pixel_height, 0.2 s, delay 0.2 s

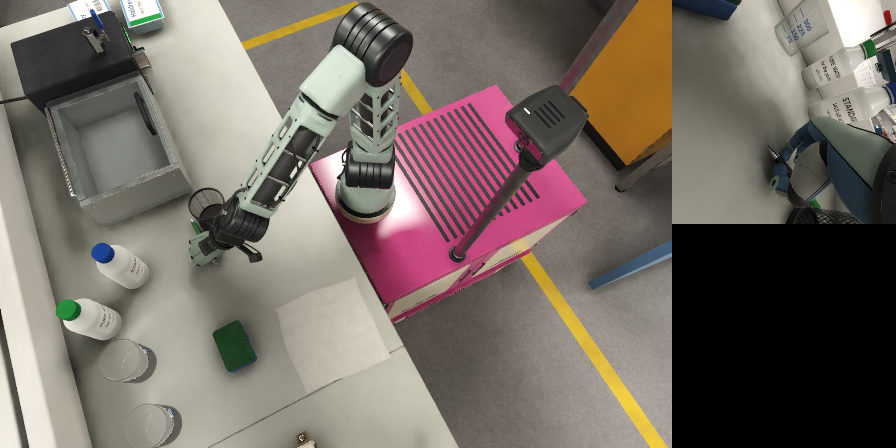R -296 1028 347, -16 95 26, -86 0 -52, 1, tips 14 27 90, 16 45 91, 6 36 57, -8 34 51, -18 34 46. Camera 1027, 1 92 39, 100 -1 0

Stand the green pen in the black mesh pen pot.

R213262003500500500499t501503499i501497499m500500501r500500500l500501500
